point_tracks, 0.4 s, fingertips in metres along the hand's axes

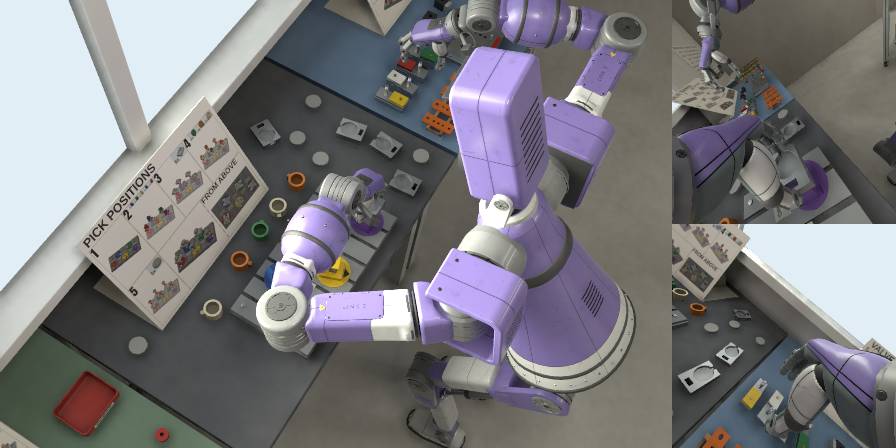R 203 -383 1826, -3 46 89, -93 -33 14, 63, tips 15 7 125, 23 86 125, 6 86 125, -10 40 66. L 73 -41 1745, -2 46 89, -53 75 -40, 60, tips 15 -9 125, 24 -84 126, 7 -84 125, -10 -43 56. Base. Camera 1623, 2 -46 -89
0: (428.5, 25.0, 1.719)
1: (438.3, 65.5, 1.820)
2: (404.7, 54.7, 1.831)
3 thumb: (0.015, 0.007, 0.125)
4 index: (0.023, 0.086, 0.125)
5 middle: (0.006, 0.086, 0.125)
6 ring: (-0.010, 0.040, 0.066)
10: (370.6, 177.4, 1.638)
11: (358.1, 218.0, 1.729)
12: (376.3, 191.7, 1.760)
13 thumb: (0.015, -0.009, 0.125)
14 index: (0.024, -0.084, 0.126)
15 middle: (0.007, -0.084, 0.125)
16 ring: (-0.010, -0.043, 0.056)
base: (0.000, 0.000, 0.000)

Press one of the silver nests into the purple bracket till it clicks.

0: (428.5, 25.0, 1.719)
1: (438.3, 65.5, 1.820)
2: (404.7, 54.7, 1.832)
3 thumb: (0.015, 0.008, 0.125)
10: (370.9, 177.4, 1.639)
11: (358.7, 217.5, 1.730)
12: (376.2, 192.2, 1.761)
13 thumb: (0.015, -0.008, 0.124)
